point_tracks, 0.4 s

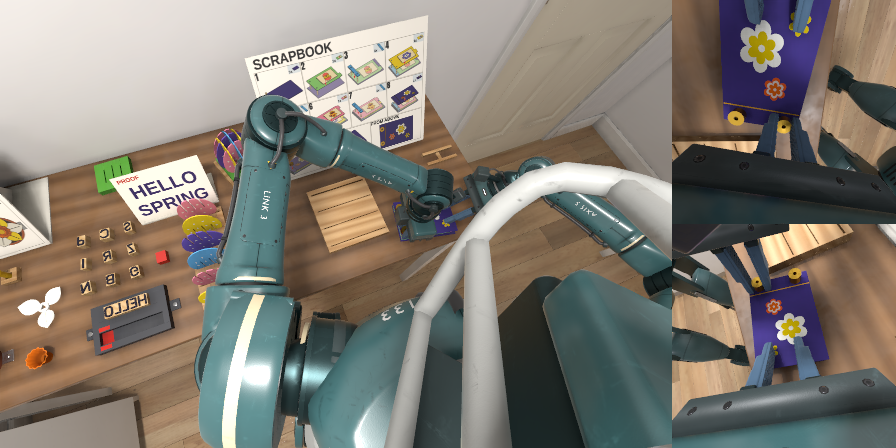R 279 -28 776, -65 38 66, -19 -92 34, 28. L 172 13 759, -4 36 93, 13 93 -36, 18. Base. Camera 1596, 4 -36 -93
0: (493.9, 190.1, 0.697)
1: (449.7, 220.6, 0.768)
2: (443.7, 203.3, 0.785)
10: (419.7, 208.4, 0.648)
11: (406.9, 235.7, 0.753)
12: (403.7, 221.3, 0.766)
base: (0.000, 0.000, 0.000)

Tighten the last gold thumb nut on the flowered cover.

0: (492.1, 191.6, 0.702)
1: (448.6, 221.9, 0.773)
2: (442.6, 204.8, 0.790)
10: (419.6, 208.4, 0.650)
11: (407.6, 238.5, 0.752)
12: (403.6, 218.8, 0.771)
